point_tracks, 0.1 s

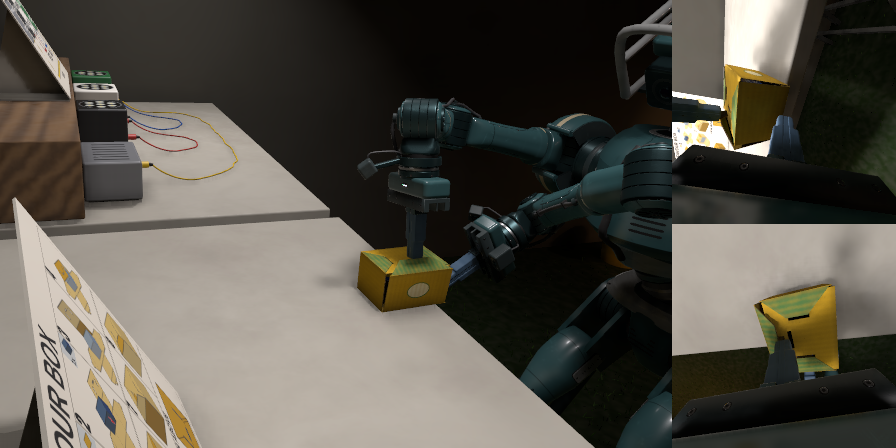R 127 42 989, -2 98 21, -42 -20 89, 0. L 193 97 1070, -82 55 -15, 41 75 52, 0. Base. Camera 474, 9 -93 -36
0: (417.4, 175.1, 0.964)
1: (417.3, 250.7, 0.980)
2: (410.7, 247.8, 0.998)
10: (499.6, 240.4, 1.088)
11: (447.6, 282.8, 1.075)
12: (443.9, 274.7, 1.065)
base: (0.000, 0.000, 0.000)

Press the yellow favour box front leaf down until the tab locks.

0: (417.1, 175.5, 0.965)
1: (416.5, 250.8, 0.983)
2: (409.9, 247.7, 1.001)
10: (499.5, 240.5, 1.088)
11: (447.5, 282.8, 1.075)
12: (443.8, 274.7, 1.065)
